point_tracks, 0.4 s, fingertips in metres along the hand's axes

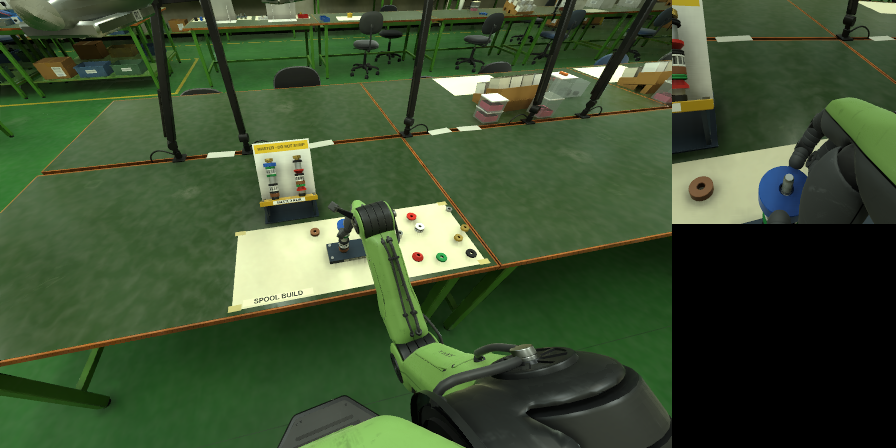R 23 6 709, -41 48 77, 37 -69 62, 24, tips 16 20 106, 16 74 107, 7 45 63, -10 42 56. Base. Head -18 48. Camera 663, 0 -67 -74
0: (363.3, 202.4, 0.616)
1: (340.1, 230.4, 0.695)
2: (345.4, 219.8, 0.723)
3 thumb: (0.016, 0.020, 0.106)
4 index: (0.016, 0.074, 0.107)
5 middle: (0.007, 0.045, 0.063)
6 ring: (-0.010, 0.042, 0.056)
base: (0.000, 0.000, 0.000)
head: (-0.316, 0.836)

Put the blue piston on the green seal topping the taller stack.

0: (363.5, 202.6, 0.616)
1: (339.9, 231.3, 0.693)
2: (346.0, 219.2, 0.725)
3 thumb: (0.015, 0.015, 0.107)
4 index: (0.016, 0.077, 0.107)
5 middle: (0.007, 0.044, 0.065)
6 ring: (-0.010, 0.041, 0.058)
head: (-0.314, 0.834)
